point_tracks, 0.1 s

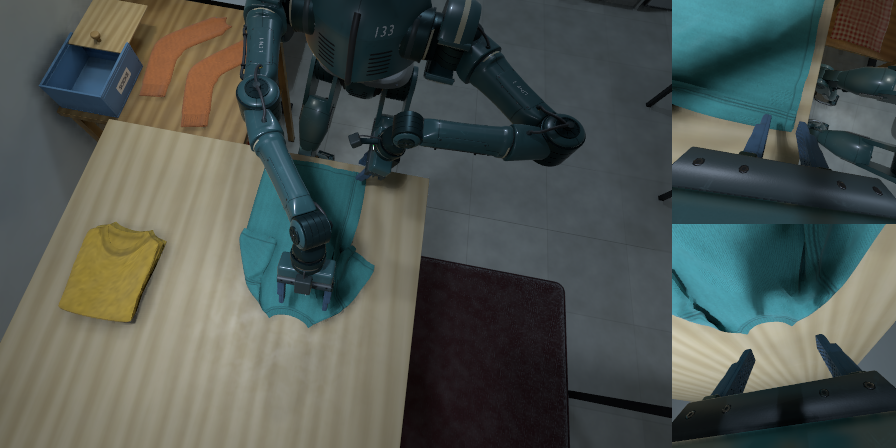R -71 168 775, -12 75 65, 98 18 -2, 85. L 68 -142 911, -38 25 89, 19 -92 34, 36. Base. Camera 884, 4 -33 -94
0: (306.4, 262.3, 0.697)
1: (279.2, 294.9, 0.776)
2: (326.2, 303.5, 0.774)
10: (384.8, 147.9, 0.804)
11: (363.2, 159.0, 0.921)
12: (359.7, 177.8, 0.902)
base: (0.000, 0.000, 0.000)

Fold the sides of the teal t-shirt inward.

0: (312.8, 258.8, 0.698)
1: (294.0, 292.5, 0.779)
2: (325.3, 296.9, 0.779)
